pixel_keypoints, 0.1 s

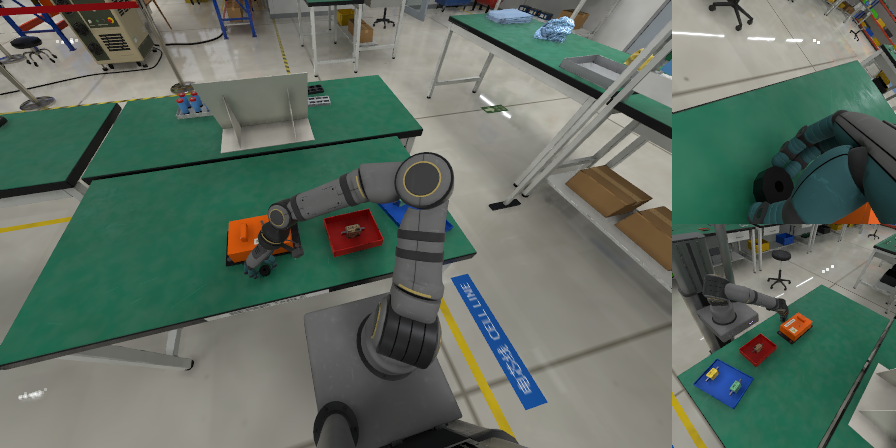R -206 135 647, 0 58 81, -87 39 -28, 33, tips 13 16 105, 18 62 105, 3 62 105. Base. Head -14 54. Camera 622, 0 -58 -81

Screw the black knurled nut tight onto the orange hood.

R416538500436563498420573502t499504500i500495500m500495500 B500500500 E500500
